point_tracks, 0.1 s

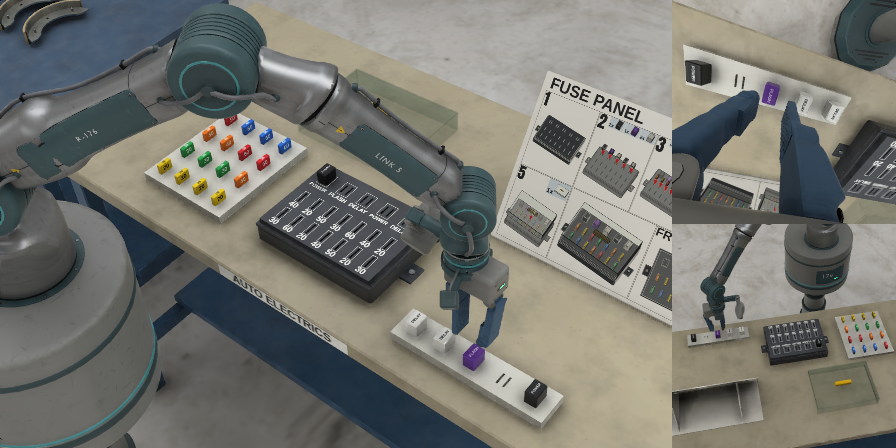R 191 150 1445, 7 71 70, -76 -42 50, 32. Base. Camera 1221, -8 -71 -70
0: (464.7, 268.7, 1.361)
1: (476.9, 331.5, 1.432)
2: (448.4, 315.2, 1.458)
base: (0.000, 0.000, 0.000)

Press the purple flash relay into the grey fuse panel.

0: (468.1, 280.8, 1.368)
1: (480.6, 343.0, 1.438)
2: (452.2, 326.7, 1.465)
